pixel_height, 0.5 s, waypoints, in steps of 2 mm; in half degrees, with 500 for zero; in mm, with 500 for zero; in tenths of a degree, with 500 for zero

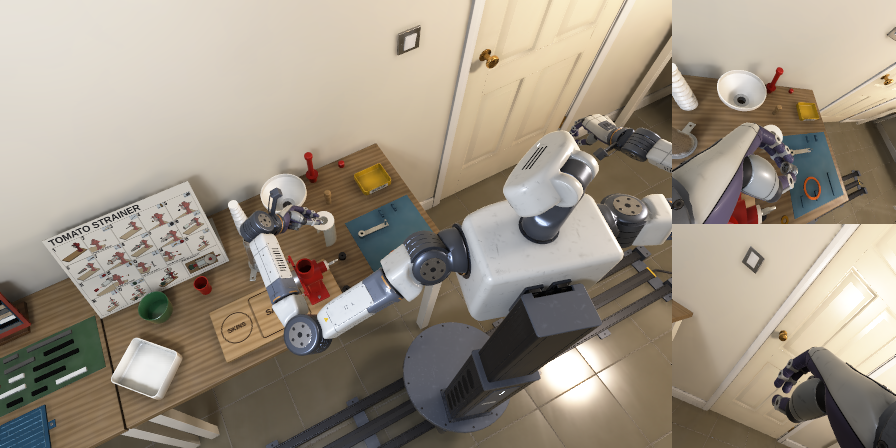R 679 1145 956, -14 93 35, -34 -38 86, 8, tips 15 35 125, 23 59 125, 6 59 125, -10 40 66, -22 39 60. L -151 1173 706, 86 51 4, 32 -48 -81, 11, tips 15 -33 124, 23 -59 125, 6 -61 125, -11 -43 56, -22 -42 51. Base. Camera 2270, -6 86 51, 100 7 0

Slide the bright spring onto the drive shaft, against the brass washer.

R576137562500500500501t500500500i501500500m500500500r500500500l500500500 L282260518474457457489t501489496i499505498m500505498r500500500l501501501 B500500500
